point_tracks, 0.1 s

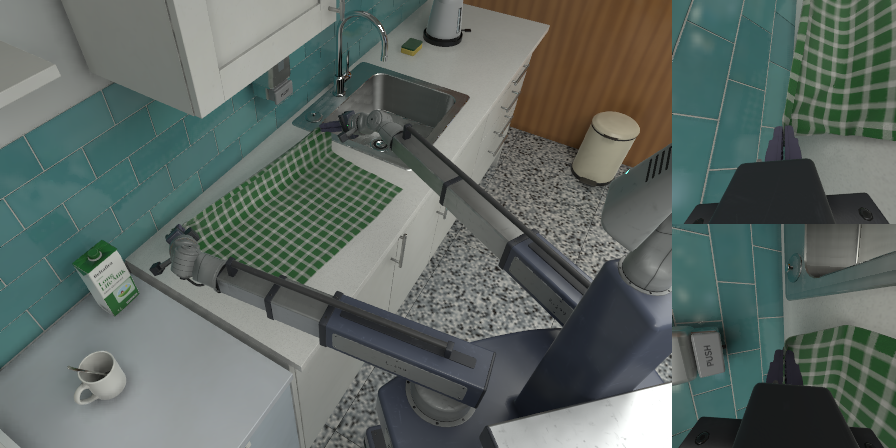R -40 -320 1642, -71 -7 70, 33 85 42, 2. L -420 15 1335, -34 -29 89, 59 67 44, 2. Camera 1123, 0 -67 -74
0: (349.6, 124.0, 1.559)
1: (322.0, 123.4, 1.638)
2: (324.2, 129.7, 1.647)
10: (182.2, 243.3, 1.228)
11: (182.2, 231.5, 1.340)
12: (176.2, 226.0, 1.330)

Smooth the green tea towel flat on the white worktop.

0: (362.1, 124.1, 1.553)
1: (330.8, 125.4, 1.621)
2: (332.4, 131.3, 1.628)
10: (186.6, 249.8, 1.209)
11: (189.4, 235.0, 1.322)
12: (183.7, 230.2, 1.313)
